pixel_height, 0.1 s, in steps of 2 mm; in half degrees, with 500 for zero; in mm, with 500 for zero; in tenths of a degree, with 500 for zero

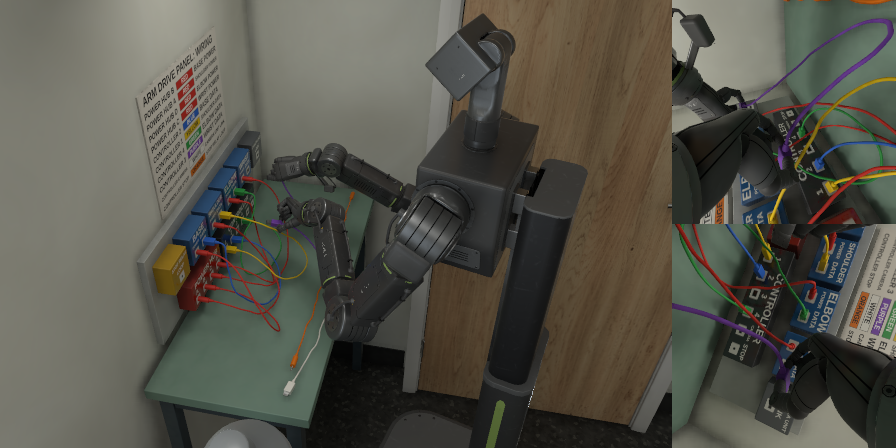R -165 922 1468, -41 48 78, -89 0 -46, 6, tips 15 26 90, 15 52 92, 5 38 53, -9 36 47, -18 35 43. L -159 973 1295, -83 56 4, -5 0 -100, 6, tips 15 -25 91, 16 -51 91, 6 -38 52, -9 -36 47, -19 -35 42. Base. Camera 1975, 0 60 80, 100 0 0

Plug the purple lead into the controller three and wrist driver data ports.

R276173526498493498494t501509496i501493497m500500500r500500500l500500500 L275223498499503499494t501492496i501507496m500500500r500500500l501501501 B500500500
